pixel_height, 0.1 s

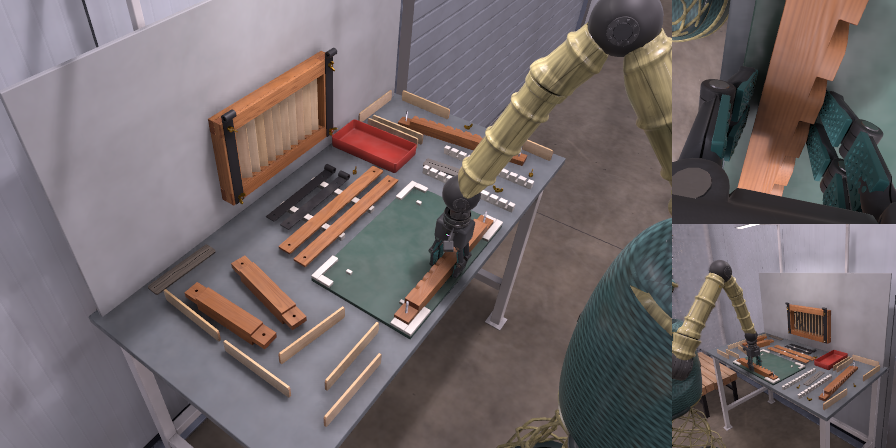R 284 1100 1016, 0 100 1, -79 -1 61, 54. Base. Camera 1127, 0 69 72, 100 0 0

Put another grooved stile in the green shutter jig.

R448259033 B500500500
